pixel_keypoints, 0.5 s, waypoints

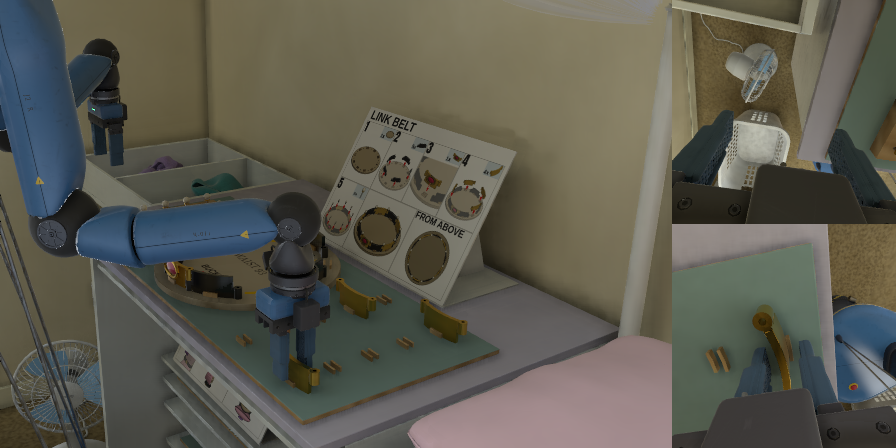R -62 203 1213, -2 94 35, -82 18 -54, 30. L -518 -158 1919, -2 94 34, 57 30 -77, 94. Base. Camera 648, 2 -94 -34

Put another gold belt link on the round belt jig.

R456596500461706493450711507 L269318500 B500500500
